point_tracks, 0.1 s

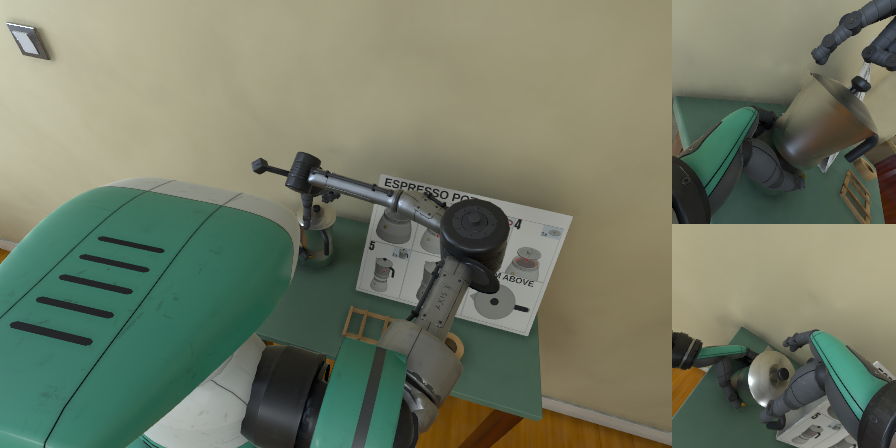R -49 -39 980, -3 68 74, 31 -69 65, 96, tips 15 -12 123, 24 105 124, 7 106 125, -10 40 66, -21 40 59. L -51 52 1078, 76 63 -18, -61 58 -55, 78, tips 16 1 125, 21 -89 127, 4 -94 126, -12 -96 122, -28 -92 108. Base. Camera 876, 4 -68 -74
0: (314.2, 167.6, 0.892)
1: (305.8, 223.5, 0.942)
2: (322.7, 191.0, 1.018)
3: (0.015, -0.012, 0.123)
4: (0.024, 0.105, 0.124)
5: (0.007, 0.106, 0.125)
6: (-0.010, 0.040, 0.066)
7: (-0.021, 0.040, 0.059)
10: (282.1, 214.1, 1.100)
11: (303.5, 254.3, 1.052)
12: (327.2, 231.7, 1.105)
13: (0.016, 0.001, 0.125)
14: (0.021, -0.089, 0.127)
15: (0.004, -0.094, 0.126)
16: (-0.012, -0.096, 0.122)
17: (-0.028, -0.092, 0.108)
base: (0.000, 0.000, 0.000)

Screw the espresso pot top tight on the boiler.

0: (315.1, 167.6, 0.893)
1: (318.5, 224.3, 0.943)
2: (311.5, 190.1, 1.020)
3: (0.016, -0.011, 0.123)
4: (0.024, 0.105, 0.125)
7: (-0.022, 0.040, 0.059)
10: (282.0, 214.1, 1.100)
11: (305.3, 252.5, 1.056)
12: (325.4, 233.4, 1.102)
13: (0.014, -0.023, 0.125)
14: (0.021, -0.080, 0.127)
15: (0.004, -0.088, 0.125)
16: (-0.012, -0.092, 0.122)
17: (-0.028, -0.091, 0.109)
